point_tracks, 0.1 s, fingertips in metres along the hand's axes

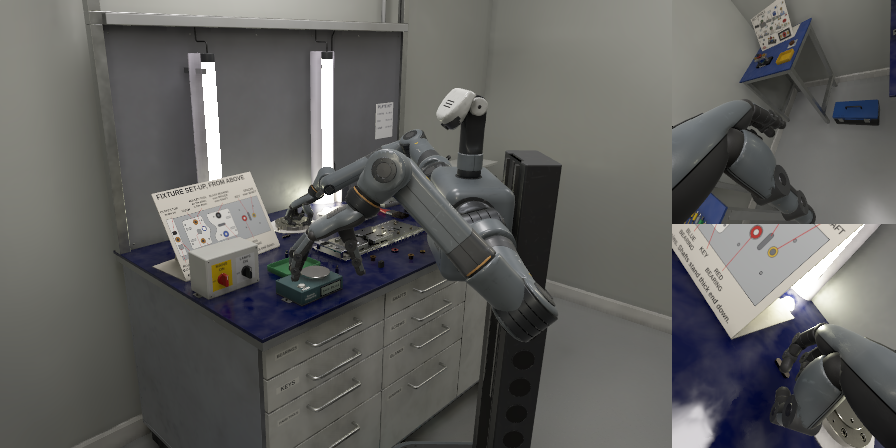R -142 8 2110, -2 96 29, -97 -9 22, 9, tips 18 29 107, 25 64 109, 6 44 75, -13 40 67. L -14 84 1028, 0 95 32, 100 1 -1, 96, tips 17 13 122, 29 -106 123, 6 -107 125, -18 -107 121. Base. Camera 733, 0 -95 -32
0: (298.3, 194.8, 2.075)
1: (301.9, 225.3, 2.107)
2: (294.8, 224.7, 2.114)
3 thumb: (0.018, 0.029, 0.107)
4 index: (0.025, 0.064, 0.109)
5 middle: (0.006, 0.044, 0.075)
6 ring: (-0.013, 0.040, 0.067)
10: (327.6, 206.6, 0.990)
11: (358.5, 268.0, 1.027)
12: (296.8, 267.4, 1.029)
13 thumb: (0.017, 0.013, 0.122)
14 index: (0.029, -0.106, 0.123)
15 middle: (0.006, -0.107, 0.125)
16 ring: (-0.018, -0.107, 0.121)
base: (0.000, 0.000, 0.000)

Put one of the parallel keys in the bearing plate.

0: (295.5, 195.3, 2.083)
1: (298.8, 225.8, 2.114)
2: (292.3, 224.8, 2.124)
10: (327.6, 206.7, 0.990)
11: (358.4, 268.1, 1.028)
12: (296.8, 267.6, 1.029)
